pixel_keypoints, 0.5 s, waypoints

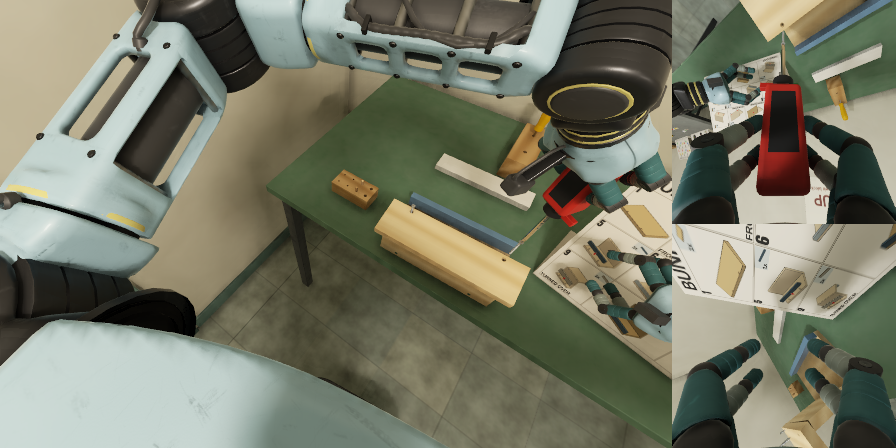R 492 88 527, -2 -45 89, -19 88 43, 48, tips 19 -32 131, 19 32 131, -19 32 131, -19 -32 131. L 310 -64 359, 62 21 76, -35 -79 51, 34, tips 18 24 131, 19 -26 131, -19 -27 130, -19 24 131. Base. Head 27 56. Camera 675, 0 -55 -83

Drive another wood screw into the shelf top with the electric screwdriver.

R806692574742588456721611496i500500500m500499499r500500500 L759351496742402487768437508t500464484i501552463m501551460r501449461 B500500500
